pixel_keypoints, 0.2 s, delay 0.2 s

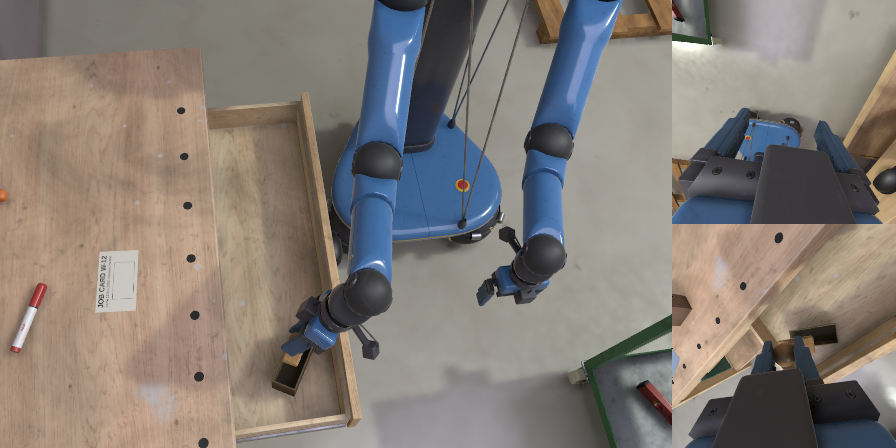R -75 211 1179, -56 46 69, 31 -65 69, 29. L 358 150 1377, -8 42 90, -99 11 -13, 94. Camera 1399, 8 -42 -90

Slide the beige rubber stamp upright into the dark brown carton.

R494646532456685538460673521 L679585527
